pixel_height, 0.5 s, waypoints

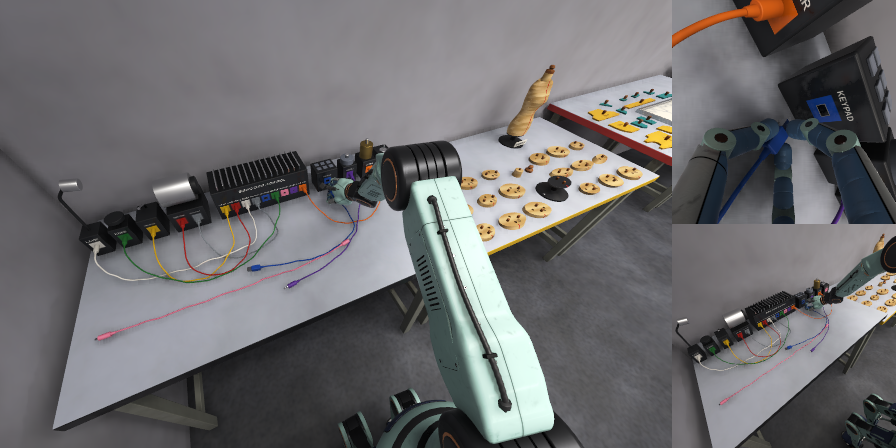R -13 657 749, -43 59 68, 60 -37 71, 13, tips 0 -14 147, 10 5 147, -16 8 146. Base. Camera 681, 0 75 67, 100 0 0

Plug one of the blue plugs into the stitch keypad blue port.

R331191024500500500513t500487498i502501500m496503500
